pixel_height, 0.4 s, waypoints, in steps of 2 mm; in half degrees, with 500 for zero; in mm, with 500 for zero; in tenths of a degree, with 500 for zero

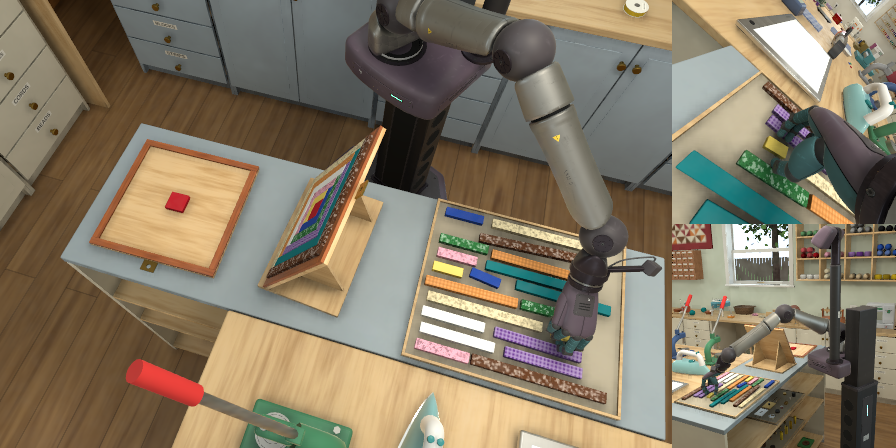R 472 982 260, 0 100 0, -18 0 -98, 35, tips 15 22 124, 24 72 126, 6 71 125, -10 40 66, -21 39 60. Base. Camera 1894, 1 89 45, 100 -1 0

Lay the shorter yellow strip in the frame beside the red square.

R562331453500501500489t500505500i500494500m500495500r500500500l500501499 B500500500
